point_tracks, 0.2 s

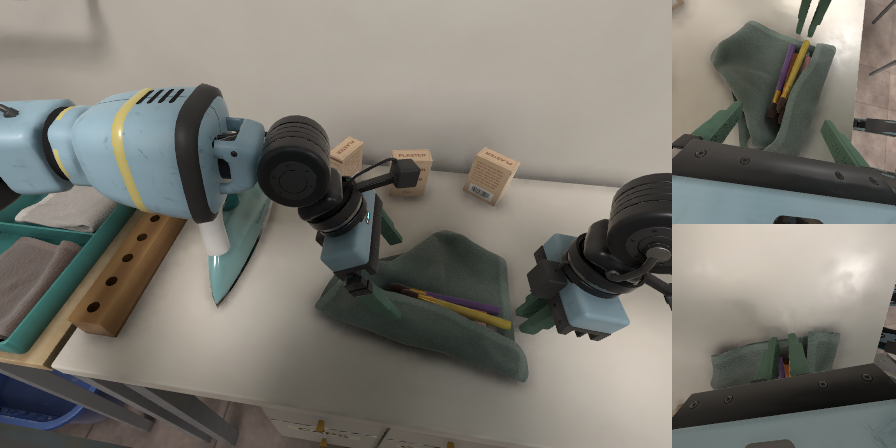R 269 132 454, -12 64 76, -15 74 -65, 14. L 75 64 442, 55 61 57, -15 74 -65, 110. Base. Head 9 49. Camera 1280, 0 -66 -75
0: (588.8, 272.6, 0.363)
1: (525.1, 306.8, 0.465)
2: (530.8, 329.3, 0.443)
10: (342.7, 215.2, 0.374)
11: (388.4, 314.5, 0.400)
12: (391.9, 233.7, 0.485)
base: (0.000, 0.000, 0.000)
head: (0.152, 0.849)

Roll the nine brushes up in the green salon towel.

0: (580.9, 275.5, 0.369)
1: (519.7, 308.6, 0.471)
2: (525.1, 330.9, 0.449)
10: (342.7, 215.2, 0.375)
11: (388.5, 314.5, 0.400)
12: (392.0, 233.7, 0.485)
head: (0.154, 0.849)
